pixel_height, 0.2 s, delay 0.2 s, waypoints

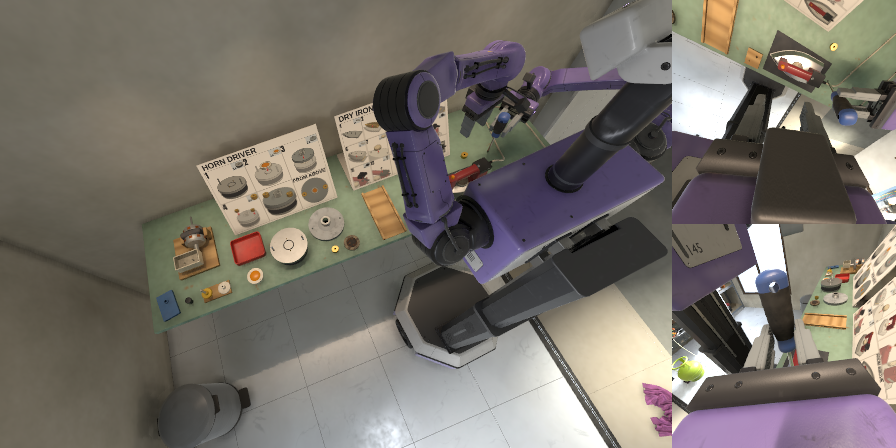R 441 835 703, -69 19 -70, -72 1 70, 31. L 322 735 635, 0 100 1, 80 -1 60, 51. Base. Camera 1108, -8 90 43, 100 9 0

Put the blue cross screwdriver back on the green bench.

R509114256530517464490 L442152337499501500500 B500500499
